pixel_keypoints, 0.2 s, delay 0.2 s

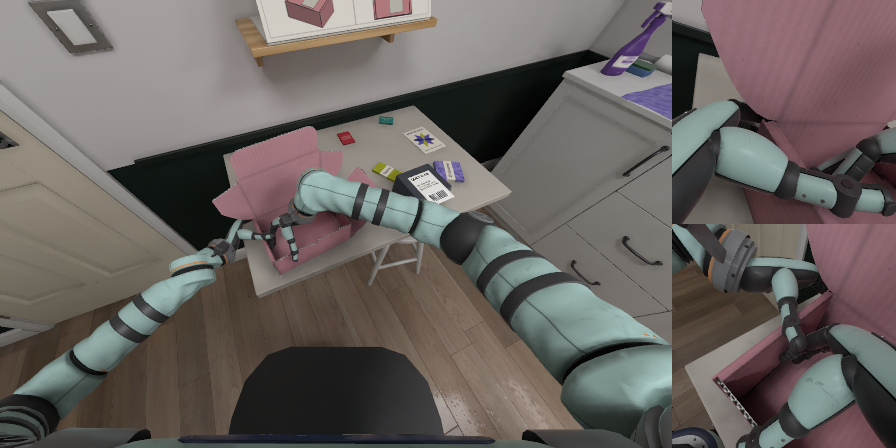R -134 65 559, -10 92 37, -74 -31 59, 81, tips 13 -10 102, 18 78 106, 3 89 105. L -182 7 603, 85 -8 52, 39 76 -52, 76, tips 54 22 88, 26 -66 106, 1 -66 102. Base. Head 0 47. Camera 1314, 0 -55 -84

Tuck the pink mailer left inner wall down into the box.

R443472515455549513434533497t489507500i508502500m500500500 L384510503437526521430484496t496500502i500503500m500501500 B500500500 E501500
